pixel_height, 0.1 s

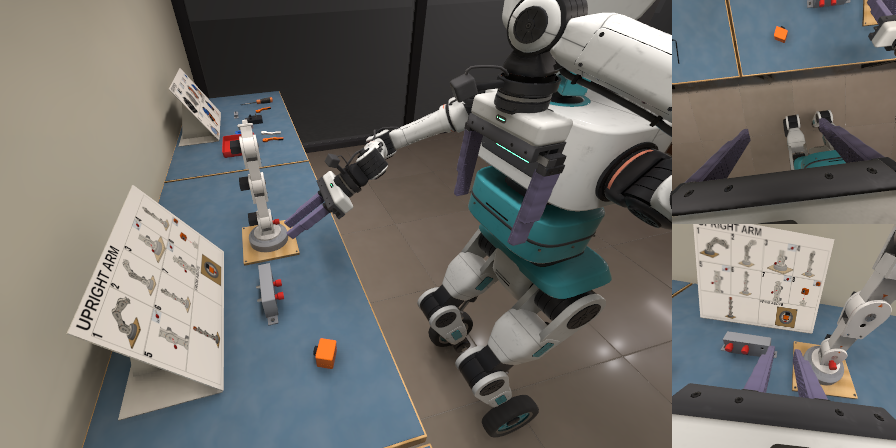R -131 520 654, -79 57 -20, -25 -1 97, 35. L 233 313 427, 0 100 0, -29 0 96, 128. Base. Camera 654, -2 62 79, 100 3 0

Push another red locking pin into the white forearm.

R294246101499499500498 L487209341 B500500500
